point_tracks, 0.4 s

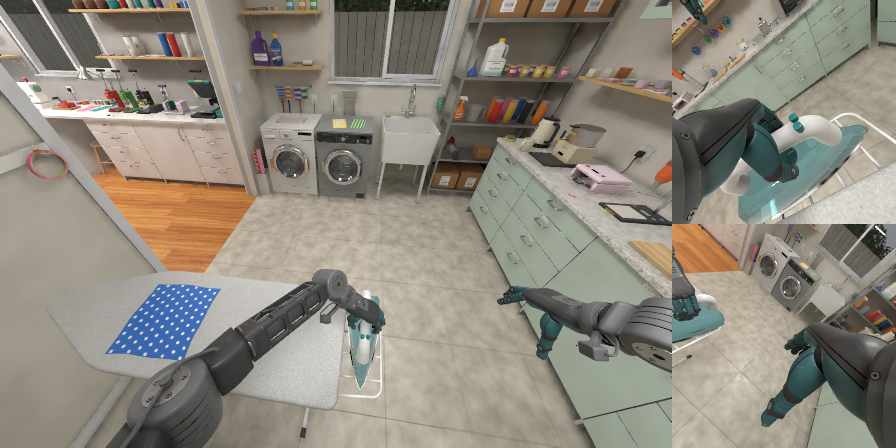R 411 223 496, 0 75 66, -10 -66 75, 96, tips 15 -12 123, 21 106 124, 4 106 125, -13 107 122. L 86 320 692, 1 75 66, -99 -9 12, 48, tips 15 -15 124, 21 -78 125, 4 -78 125, -12 -79 121. Base. Head -6 41. Camera 1665, 0 -75 -66
0: (555.9, 294.5, 0.417)
1: (541.0, 352.2, 0.453)
2: (503.2, 299.8, 0.539)
3: (0.015, -0.012, 0.123)
4: (0.021, 0.106, 0.124)
5: (0.004, 0.106, 0.125)
6: (-0.013, 0.107, 0.122)
10: (366.0, 306.9, 0.613)
11: (351.9, 325.0, 0.696)
12: (374.0, 328.2, 0.688)
13: (0.015, -0.015, 0.124)
14: (0.021, -0.078, 0.125)
15: (0.004, -0.078, 0.125)
16: (-0.012, -0.079, 0.121)
base: (0.000, 0.000, 0.000)
head: (-0.100, 0.721)

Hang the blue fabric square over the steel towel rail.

0: (554.4, 293.9, 0.417)
1: (538.1, 349.3, 0.457)
2: (503.4, 301.0, 0.537)
3: (0.015, 0.000, 0.124)
4: (0.021, 0.094, 0.125)
5: (0.004, 0.094, 0.125)
6: (-0.013, 0.095, 0.122)
10: (366.5, 306.3, 0.611)
11: (350.4, 324.3, 0.695)
12: (376.4, 327.9, 0.685)
13: (0.015, -0.007, 0.124)
14: (0.021, -0.086, 0.125)
15: (0.004, -0.086, 0.125)
16: (-0.012, -0.087, 0.121)
head: (-0.102, 0.721)
